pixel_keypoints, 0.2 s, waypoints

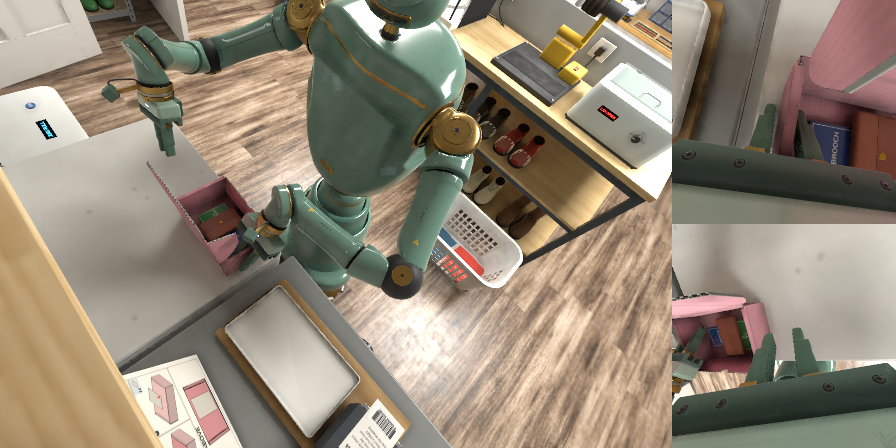R -408 -183 766, -15 77 62, -71 -52 48, 22. L -236 93 784, -62 68 38, -65 -72 24, 22. Base. Camera 785, 22 -49 -85

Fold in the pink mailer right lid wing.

R318312496333393497326383498 L430508510400547506409566506
